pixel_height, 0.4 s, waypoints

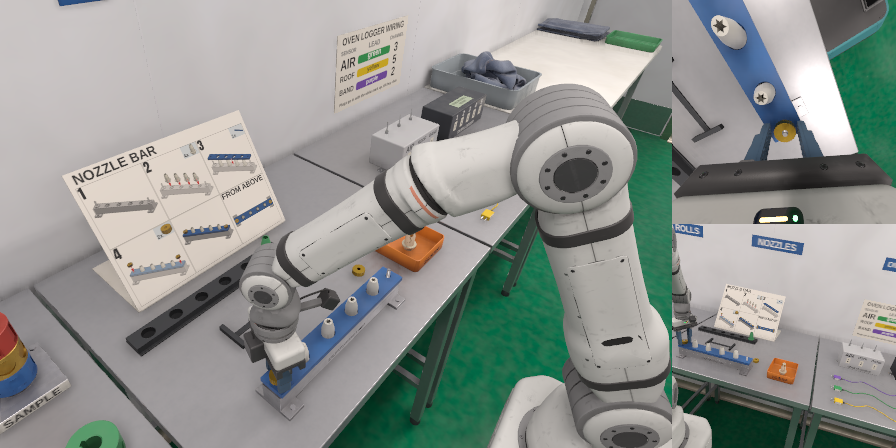R -67 642 422, 0 100 0, 49 0 -87, 37. Base. Camera 716, 3 61 79, 100 -4 0

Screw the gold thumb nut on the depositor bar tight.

R277373074500390499500 B500500500
